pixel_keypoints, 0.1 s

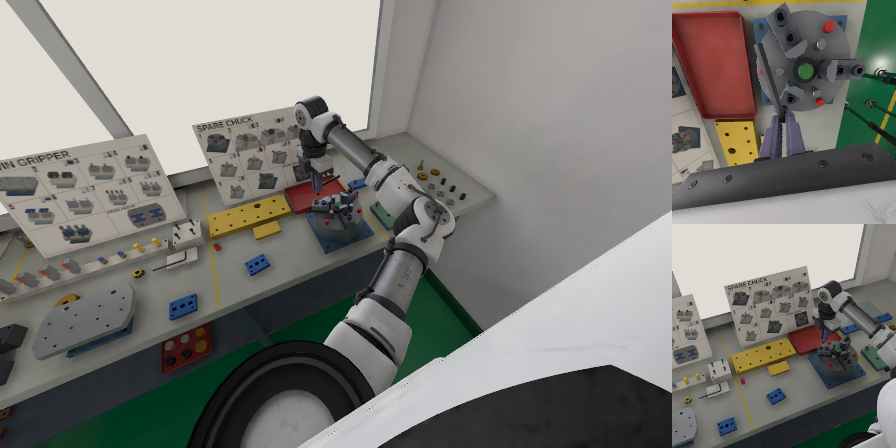R -58 -115 700, 0 66 75, 61 60 -52, 7. Base. Head -26 49. Camera 1474, 0 -66 -75

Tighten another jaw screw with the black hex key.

R479392502479441497484445506 B500500500
